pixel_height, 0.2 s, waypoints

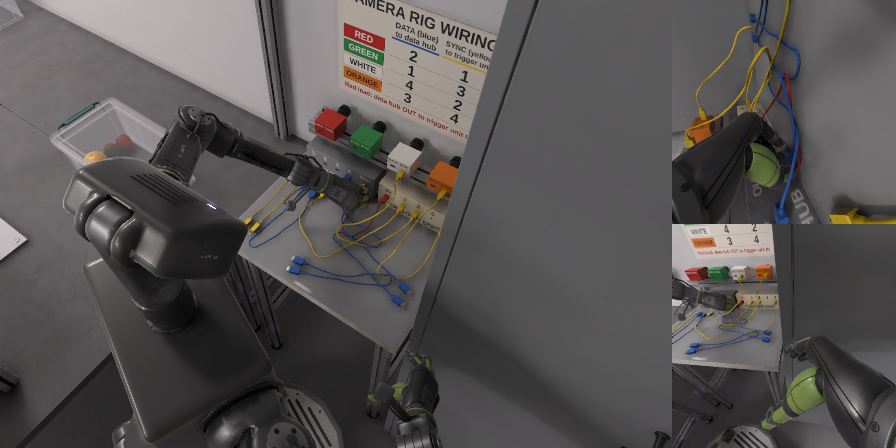R 100 949 312, -44 78 45, 71 0 70, 96, tips 15 -12 123, 21 106 124, 4 106 125, -13 107 122, -28 104 102. L 58 1071 853, 51 67 54, -67 -7 74, 8, tips 19 -27 124, 16 -56 127, 6 -43 74, -10 -40 66, -21 -39 60. Base. Camera 1085, -1 81 58, 100 1 0

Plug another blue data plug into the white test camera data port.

R391375136 L360198013500500500492t499473491i506529486m500500497r500500497l501500497 B500500500
